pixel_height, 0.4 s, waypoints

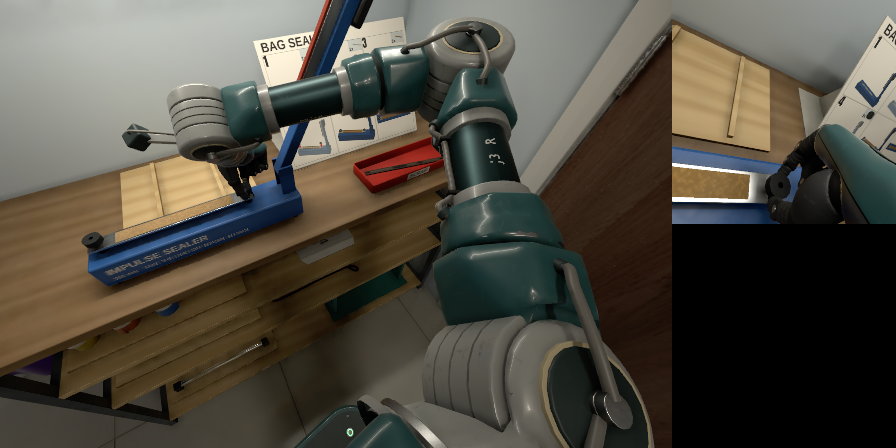R -183 372 408, -1 100 -1, -6 1 100, 10, tips 14 30 124, 16 65 125, 7 43 66, -10 40 59, -21 40 54. Base. Camera 471, 0 77 64, 100 0 0

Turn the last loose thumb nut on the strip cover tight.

R244187099500540499501t499499500i500501500m500500500r500500500l500500500 B500500500
